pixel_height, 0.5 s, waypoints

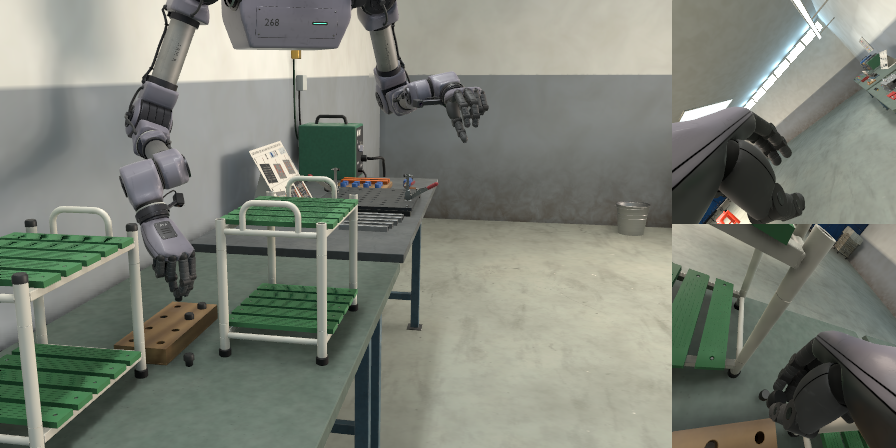R -309 412 1305, -5 100 8, 71 10 -70, 11, tips 15 33 124, 22 61 126, 5 58 125, -12 43 56, -28 41 51. L 291 126 1563, 15 77 -62, -8 63 77, 43, tips 15 -18 124, 23 -76 126, 5 -75 126, -11 -40 66, -27 -38 60. Base. Camera 556, 0 21 98, 100 0 0

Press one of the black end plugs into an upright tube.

R208250233496463504489t506538480i498476489m500481489r500499501l500499500 L466128431501500500499t500500500i500500500m500500500r500499499l500500499 B500500500
